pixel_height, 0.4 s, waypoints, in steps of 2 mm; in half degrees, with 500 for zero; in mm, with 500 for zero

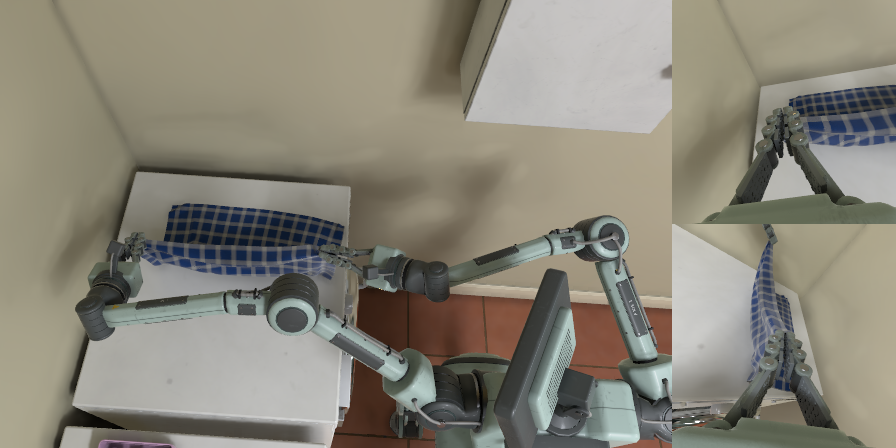R 21 1040 479, -82 40 41, 26 -38 89, 2. L -383 1037 500, -1 52 86, 100 -1 1, 2. Camera 2070, 3 88 47, 100 -3 0

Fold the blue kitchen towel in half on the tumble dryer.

R327260508498499497498 L136248510493500500499
